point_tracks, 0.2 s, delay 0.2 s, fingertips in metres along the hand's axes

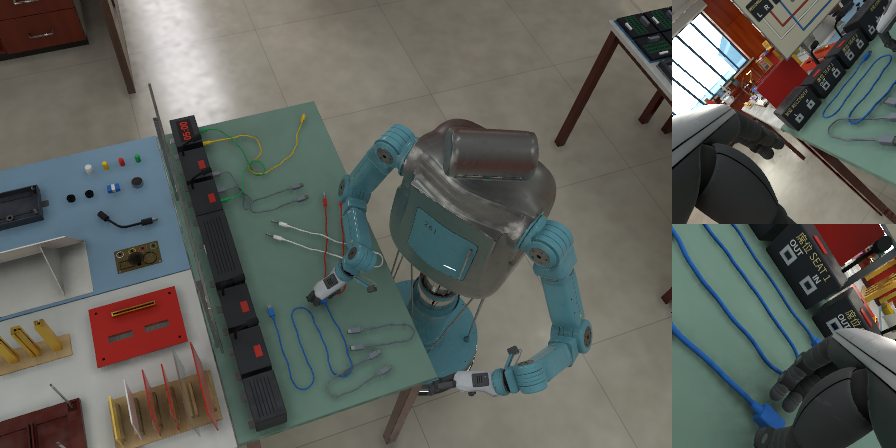R -38 230 1961, -13 43 90, -89 36 -29, 27, tips 15 26 124, 21 68 126, 4 67 125. L 302 434 1656, -34 51 79, 94 18 29, 96, tips 15 12 123, 21 -106 124, 4 -106 125. Base. Camera 1795, 4 -54 -84
0: (327.2, 284.5, 1.853)
1: (329.4, 294.8, 1.968)
2: (315.9, 300.7, 1.954)
3 thumb: (0.015, 0.026, 0.124)
4 index: (0.021, 0.068, 0.126)
5 middle: (0.004, 0.067, 0.125)
10: (474.3, 374.6, 1.562)
11: (470.5, 391.8, 1.673)
12: (430.8, 387.2, 1.640)
13 thumb: (0.015, 0.012, 0.123)
14 index: (0.021, -0.106, 0.124)
15 middle: (0.004, -0.106, 0.125)
base: (0.000, 0.000, 0.000)

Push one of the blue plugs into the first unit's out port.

0: (327.2, 285.7, 1.861)
1: (328.9, 296.2, 1.974)
2: (316.5, 301.7, 1.962)
3 thumb: (0.015, 0.029, 0.124)
4 index: (0.021, 0.064, 0.125)
5 middle: (0.004, 0.064, 0.125)
10: (474.4, 374.6, 1.562)
11: (470.5, 391.8, 1.673)
12: (430.9, 387.2, 1.640)
